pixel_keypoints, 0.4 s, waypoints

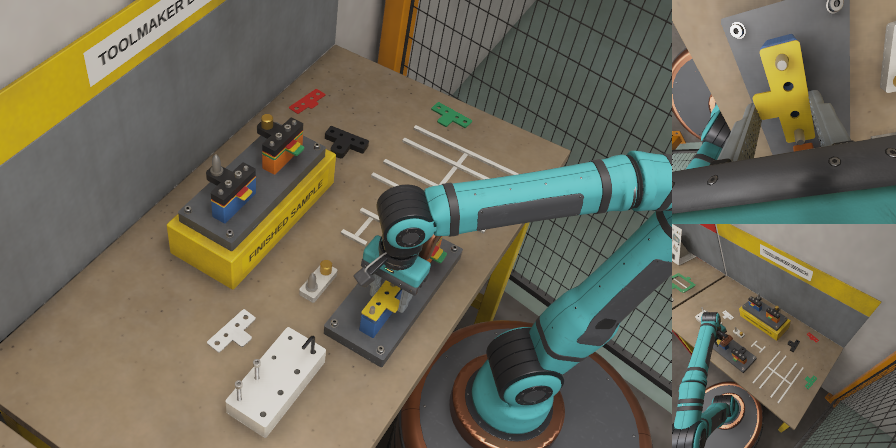R 97 133 1490, -7 65 76, -84 -45 31, 50. Camera 1292, 7 -65 -76

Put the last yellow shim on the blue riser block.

R560549502565621503538598501
